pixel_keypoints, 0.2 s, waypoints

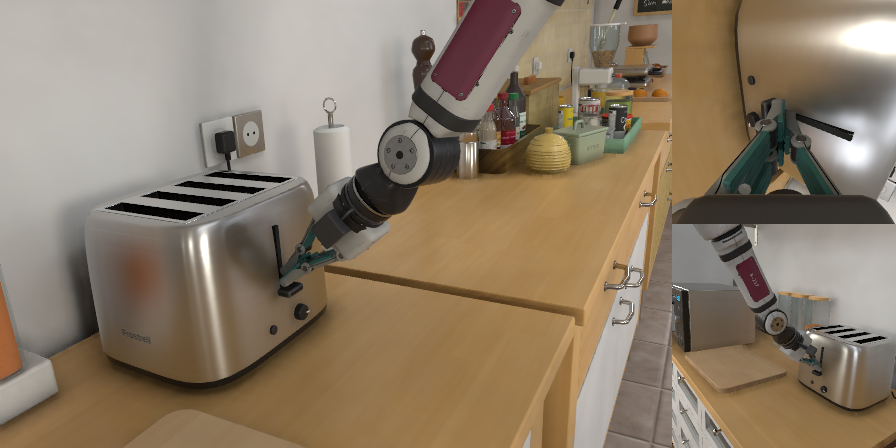R -55 59 774, -59 55 59, -62 -78 12, 0. Camera 414, -7 -95 -31

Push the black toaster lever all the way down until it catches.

R513497505463580505454563505
